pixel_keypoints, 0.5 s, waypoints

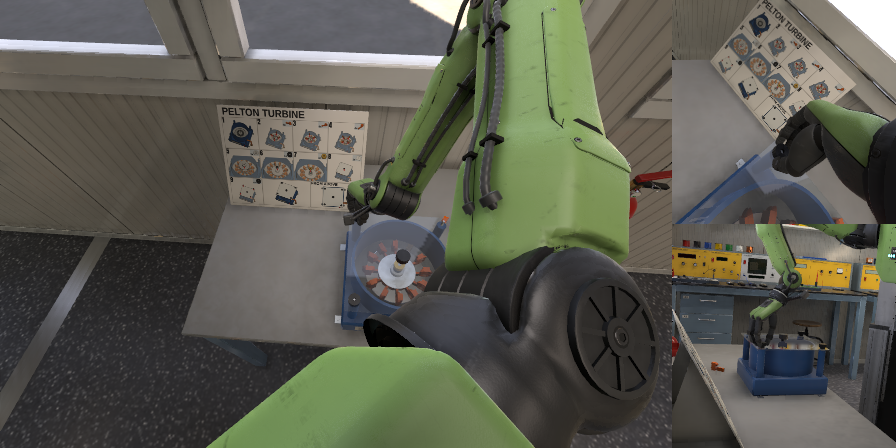R 54 -22 706, 0 54 84, -30 -81 51, 18, tips 16 29 124, 24 62 126, 6 62 126, -10 40 63. Base. Head -37 57. Camera 757, 0 -54 -84

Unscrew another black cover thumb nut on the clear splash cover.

R523434506523490506518480495t502521493i498487496m500487495r500500495 B500500500
